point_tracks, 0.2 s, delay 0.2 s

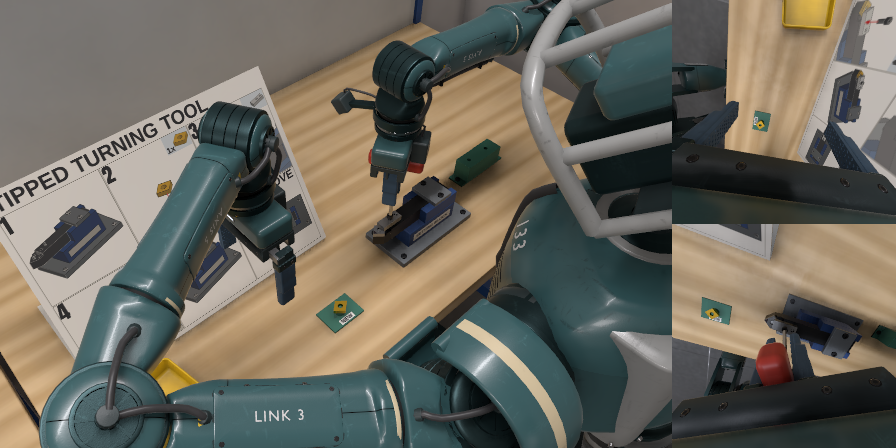R 83 -49 918, -1 68 74, 28 -71 65, 17. L -101 52 775, 0 67 74, -67 -55 50, 110. Base. Camera 785, 1 -67 -74
0: (396.8, 126.8, 0.830)
1: (387.7, 198.8, 0.906)
2: (393.1, 182.1, 0.930)
10: (244.7, 196.7, 0.687)
11: (224.4, 235.2, 0.808)
12: (287.3, 295.1, 0.743)
base: (0.000, 0.000, 0.000)

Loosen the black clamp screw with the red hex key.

0: (397.8, 126.0, 0.830)
1: (385.2, 191.6, 0.916)
2: (397.1, 187.8, 0.921)
10: (244.7, 196.7, 0.687)
11: (224.6, 235.2, 0.808)
12: (287.3, 295.2, 0.743)
